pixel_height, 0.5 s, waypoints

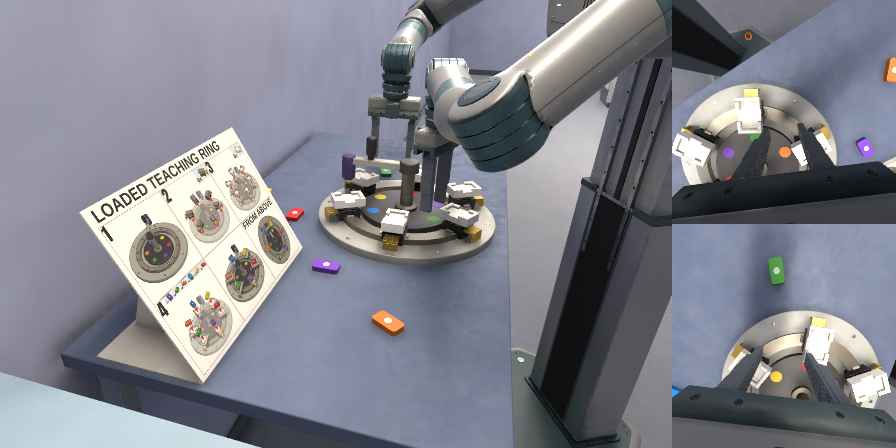R 154 437 1218, 0 100 0, 96 0 -28, 77. L 215 430 935, 1 100 0, -63 0 -77, 50. Base. Camera 546, 1 46 89, 100 -1 0

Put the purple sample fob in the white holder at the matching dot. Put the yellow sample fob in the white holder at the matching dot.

R320157115500496501515 L344223100500461501503 B500500500
